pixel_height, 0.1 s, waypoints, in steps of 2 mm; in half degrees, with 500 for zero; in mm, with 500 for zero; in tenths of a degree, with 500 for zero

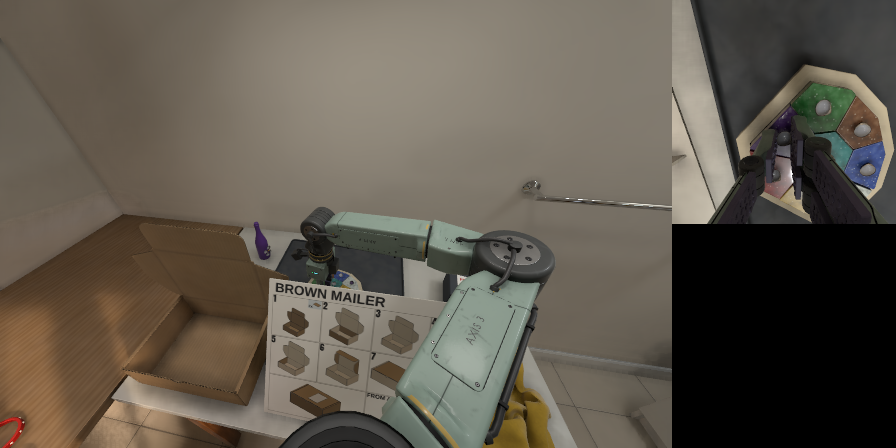R -40 573 419, 0 100 0, 32 0 95, 12. Base. Camera 1360, 0 61 79, 100 0 0

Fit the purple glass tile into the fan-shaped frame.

R322288393499499500505 B499500500
